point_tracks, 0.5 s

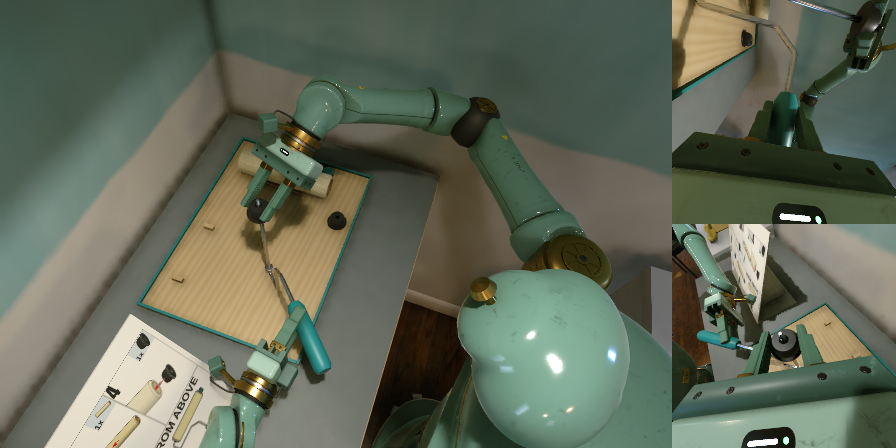R -134 -28 779, -55 83 13, -77 -56 31, 35. L -66 164 794, 46 -74 49, 5 -53 -85, 31. Base. Camera 911, 5 -53 -84
0: (294.1, 147.1, 0.763)
1: (268.3, 215.4, 0.770)
2: (245.3, 197.9, 0.788)
10: (260.5, 379.5, 0.735)
11: (297.1, 311.6, 0.772)
12: (297.7, 322.1, 0.816)
base: (0.000, 0.000, 0.000)

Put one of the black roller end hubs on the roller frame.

0: (294.6, 156.9, 0.785)
1: (262.3, 217.6, 0.798)
2: (254.1, 211.3, 0.804)
10: (260.4, 379.6, 0.734)
11: (297.1, 312.8, 0.777)
12: (297.7, 321.4, 0.811)
